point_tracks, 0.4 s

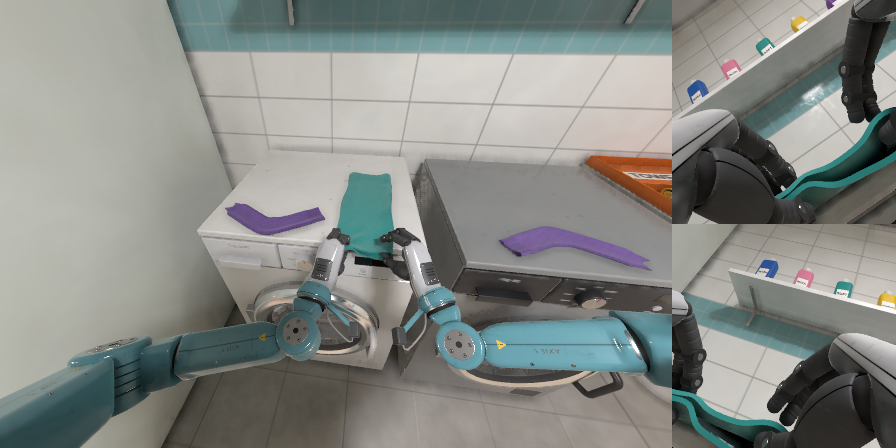R 113 51 507, -42 -22 88, 7 -97 -21, 18, tips 16 29 124, 21 62 125, 4 61 125. L 19 48 530, 31 -22 93, -6 97 25, 4, tips 18 -32 126, 21 -52 123, 4 -50 121. Base. Head 9 40. Camera 396, 0 -76 -65
0: (426.5, 266.3, 0.401)
1: (384.1, 253.4, 0.511)
2: (386.0, 237.6, 0.503)
3: (0.016, 0.029, 0.124)
4: (0.021, 0.062, 0.125)
5: (0.004, 0.061, 0.125)
10: (325.6, 262.8, 0.419)
11: (342.8, 248.1, 0.533)
12: (343.5, 238.6, 0.527)
13: (0.018, -0.032, 0.126)
14: (0.021, -0.052, 0.123)
15: (0.004, -0.050, 0.121)
base: (0.000, 0.000, 0.000)
head: (0.149, 0.701)

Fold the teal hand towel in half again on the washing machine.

0: (426.5, 266.3, 0.401)
1: (384.4, 250.5, 0.509)
2: (385.6, 240.5, 0.504)
3: (0.015, 0.036, 0.124)
4: (0.021, 0.054, 0.125)
5: (0.004, 0.053, 0.125)
10: (325.6, 262.9, 0.419)
11: (342.8, 247.4, 0.532)
12: (343.4, 239.4, 0.527)
13: (0.015, -0.039, 0.124)
14: (0.021, -0.048, 0.122)
15: (0.004, -0.048, 0.120)
head: (0.148, 0.701)
